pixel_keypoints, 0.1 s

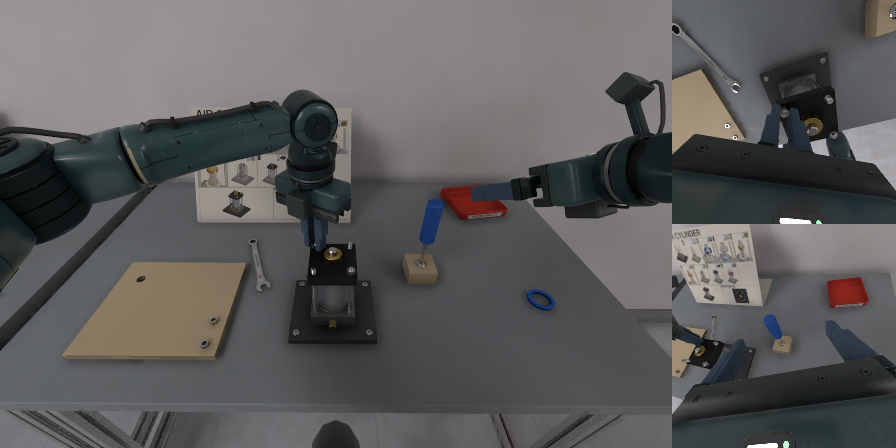R 257 -55 424, -28 -2 96, 94 -21 27, 110. L -36 29 507, 0 79 62, 86 32 -40, 12. Base. Head 0 38. Camera 497, 0 -79 -62

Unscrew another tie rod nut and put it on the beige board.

R774424499 L475432500484523513473524487 B500500500 E501499
